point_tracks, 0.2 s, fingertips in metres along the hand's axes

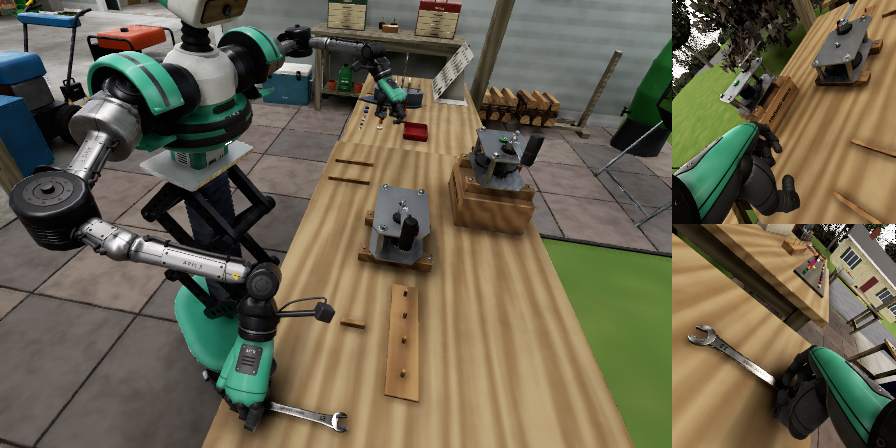R -126 306 568, -5 78 62, -18 60 -78, 1, tips 18 34 106, 18 57 108, 7 44 68, -10 41 61, -21 40 55. L 173 -335 1119, -5 78 62, -72 -46 52, 21, tips 17 -22 107, 17 -72 108, 6 -44 74, -10 -40 66, -22 -39 59. Base. Camera 1447, 5 -78 -62
0: (252.8, 368.5, 0.493)
1: (262.1, 398.7, 0.576)
2: (257.6, 411.6, 0.560)
3 thumb: (0.018, 0.034, 0.106)
4 index: (0.018, 0.057, 0.108)
5 middle: (0.007, 0.044, 0.068)
6 ring: (-0.010, 0.041, 0.061)
7 little: (-0.021, 0.040, 0.055)
10: (393.0, 84.3, 1.044)
11: (382.4, 120.0, 1.129)
12: (392.3, 123.7, 1.108)
13 thumb: (0.017, -0.022, 0.107)
14 index: (0.017, -0.072, 0.108)
15 middle: (0.006, -0.044, 0.074)
16 ring: (-0.010, -0.040, 0.066)
17 little: (-0.022, -0.039, 0.059)
base: (0.000, 0.000, 0.000)

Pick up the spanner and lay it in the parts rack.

0: (252.4, 365.7, 0.489)
1: (261.7, 397.0, 0.571)
2: (257.3, 409.4, 0.555)
3 thumb: (0.018, 0.038, 0.105)
4 index: (0.019, 0.054, 0.106)
5 middle: (0.007, 0.044, 0.069)
10: (392.9, 84.2, 1.044)
11: (382.4, 119.9, 1.129)
12: (392.2, 123.6, 1.108)
14 index: (0.016, -0.072, 0.108)
17 little: (-0.021, -0.039, 0.059)
